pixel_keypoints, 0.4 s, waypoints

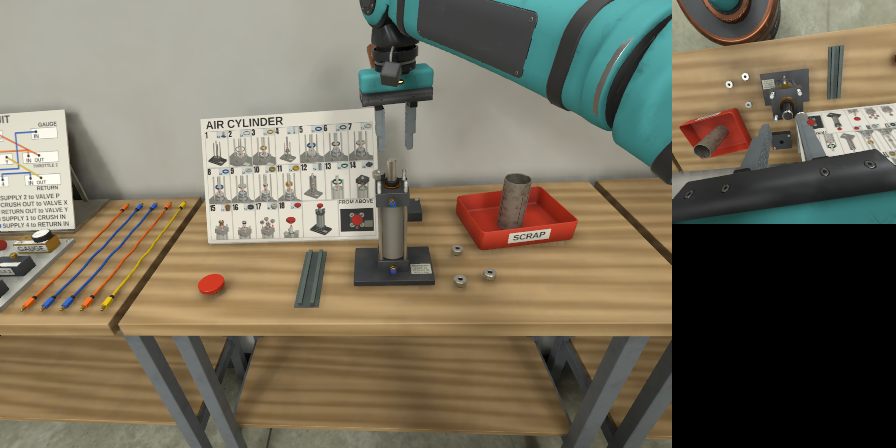R 102 -141 662, 9 83 55, -100 10 2, 36. Base. Camera 539, -9 -83 -56

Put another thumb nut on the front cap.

R619316456629422461596426460 B500500500
